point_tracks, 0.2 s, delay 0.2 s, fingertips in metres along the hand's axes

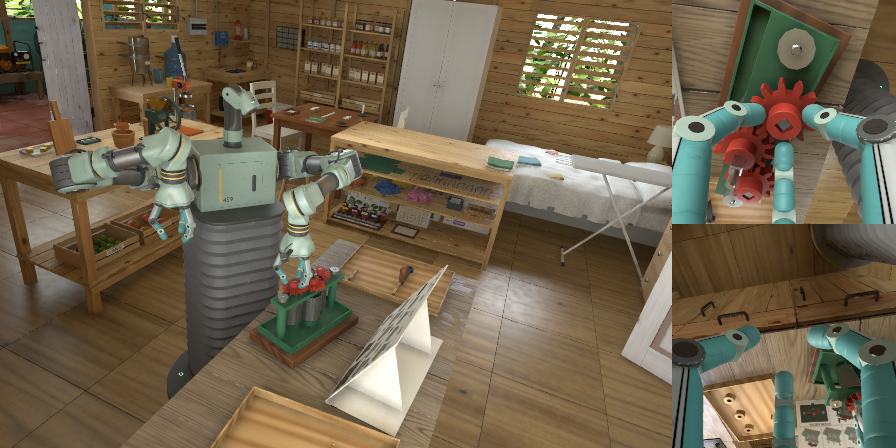R -422 24 1197, -10 90 43, 89 -11 44, 46, tips 0 -31 147, 27 15 147, -27 16 146. L -115 157 1282, -9 90 43, -97 1 -23, 36, tips 0 26 146, 23 -13 146, -22 -12 146. Base. Camera 910, 10 -90 -43
0: (173.5, 190.1, 1.145)
1: (162.7, 233.7, 1.182)
2: (188.8, 230.7, 1.211)
3 thumb: (0.000, -0.031, 0.147)
4 index: (0.027, 0.015, 0.147)
5 middle: (-0.027, 0.016, 0.146)
10: (296.6, 240.8, 1.231)
11: (284.6, 278.5, 1.275)
12: (304.1, 277.7, 1.288)
13 thumb: (0.000, 0.026, 0.146)
14 index: (0.023, -0.013, 0.146)
15 middle: (-0.022, -0.012, 0.146)
base: (0.000, 0.000, 0.000)

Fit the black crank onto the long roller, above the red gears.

0: (173.6, 190.0, 1.146)
1: (162.8, 233.5, 1.183)
2: (188.8, 230.6, 1.212)
4 index: (0.027, 0.015, 0.146)
10: (299.6, 230.8, 1.223)
11: (287.1, 269.2, 1.267)
12: (307.4, 268.2, 1.281)
14 index: (0.024, -0.014, 0.147)
15 middle: (-0.023, -0.013, 0.146)
